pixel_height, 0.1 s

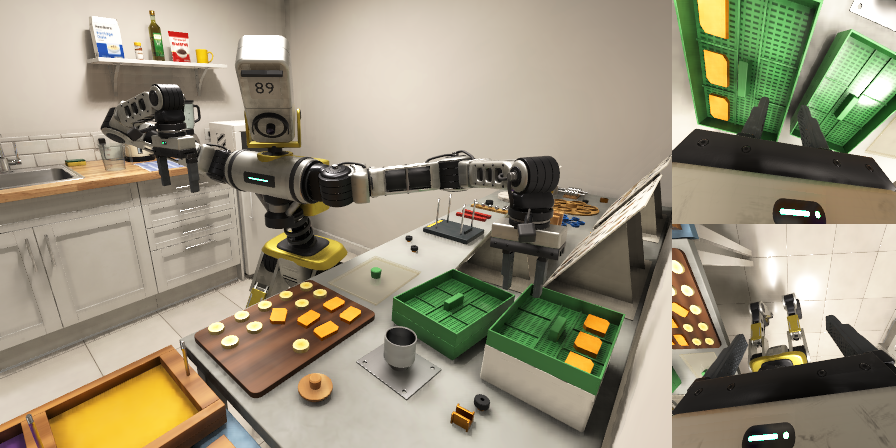R -400 224 897, 0 100 0, -83 0 55, 110. L 348 339 586, 6 100 -5, -73 8 68, 41. Base. Camera 486, 0 35 94, 100 0 0

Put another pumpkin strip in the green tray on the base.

R179183261 L492284144501499503500 B500500500
